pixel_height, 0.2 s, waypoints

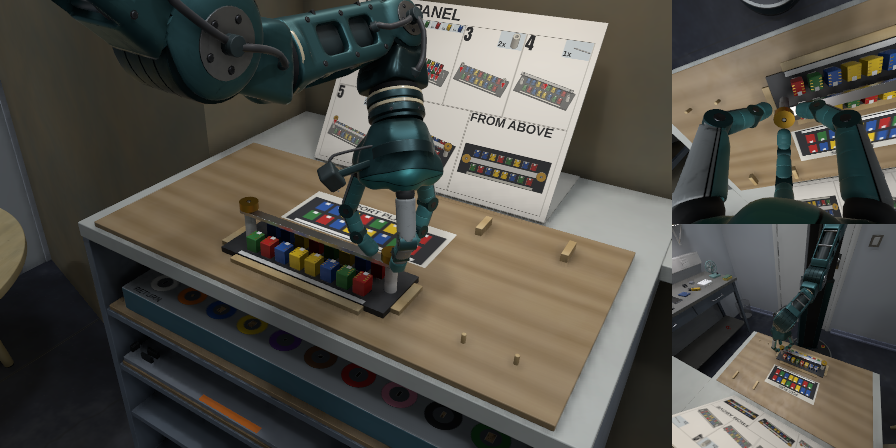R 66 386 599, 0 100 0, -15 0 99, 34, tips 0 -25 152, 22 13 152, -22 13 152. Base. Camera 464, 0 51 86, 100 0 0

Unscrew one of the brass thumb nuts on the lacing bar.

R391249074500500500493t500504500i497498500m504498500 B500500500
